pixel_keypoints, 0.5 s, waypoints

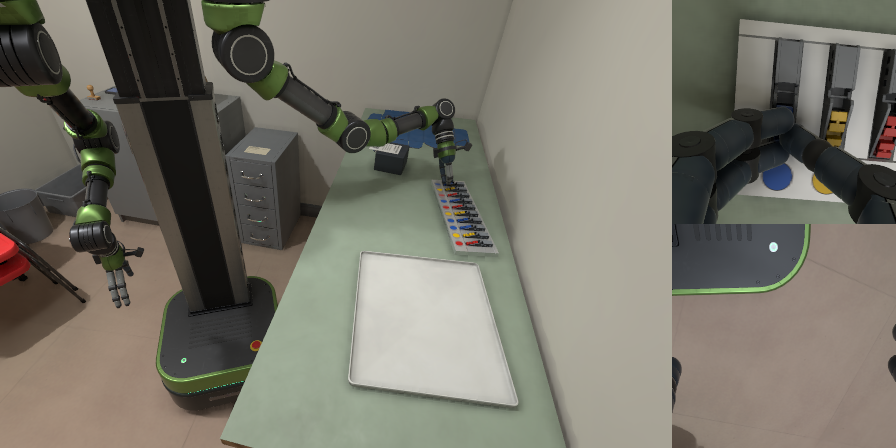R -646 193 1055, 4 86 50, 34 46 -82, 126, tips 0 -75 146, 12 74 147, -12 74 147. L 400 -157 1226, 24 77 59, -4 62 -78, 0, tips 0 6 145, 12 -3 145, -12 -3 144. Base. Camera 1476, 3 -79 -62

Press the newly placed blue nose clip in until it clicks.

R277544500295571500287614499t500500500i500500500m500500500 L609386496612435491609428501t500516501i500483503m500484503 B500500500
